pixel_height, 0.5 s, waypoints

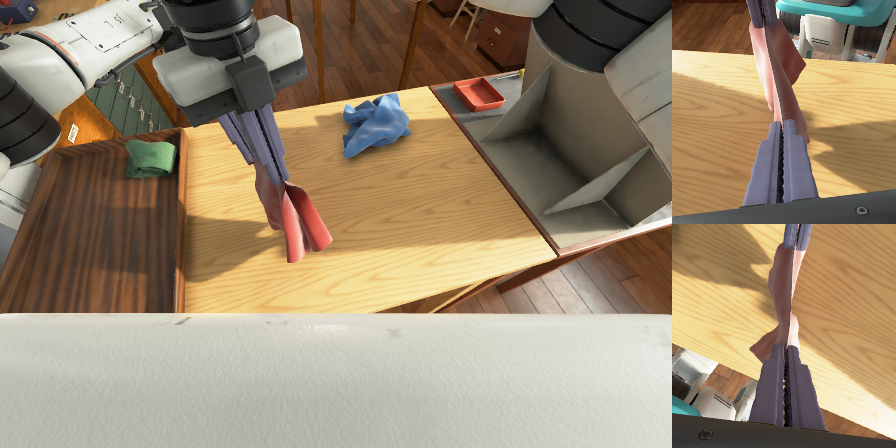R -85 282 249, 9 99 -5, 81 -4 58, 3. L -155 343 343, 47 64 -62, -81 3 -58, 2. Base. Head 0 60. Camera 509, 0 87 50, 100 0 0

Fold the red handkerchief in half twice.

R291155238493475488497 L257160156490475485498 B500500500
